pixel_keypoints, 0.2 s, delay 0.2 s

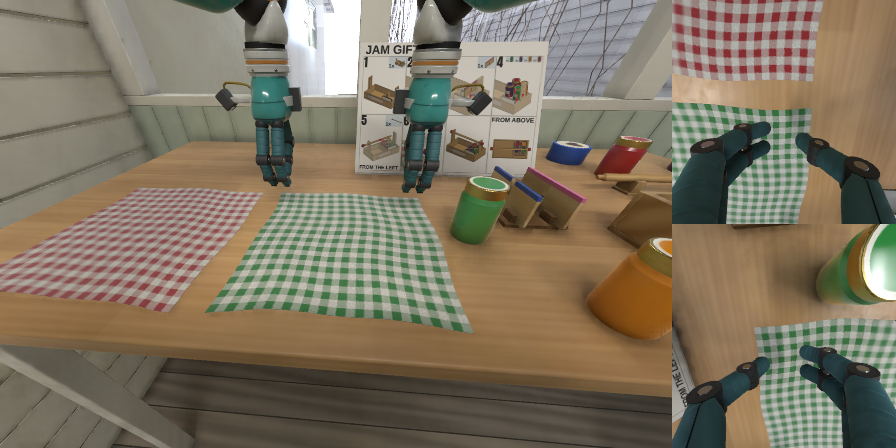R 131 -80 389, 0 82 57, -10 57 -82, 32, tips 0 -24 145, 12 25 146, -12 25 146. L -95 -92 404, 0 82 57, 9 -57 81, 26, tips 0 21 144, 12 -22 146, -12 -22 146. Base. Head 5 35. Camera 219, 0 -82 -57

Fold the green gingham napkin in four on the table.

R590315505571423509577443499t500498501i500501500m500501500 L437312508451416515443433498t500506501i500497501m500497501
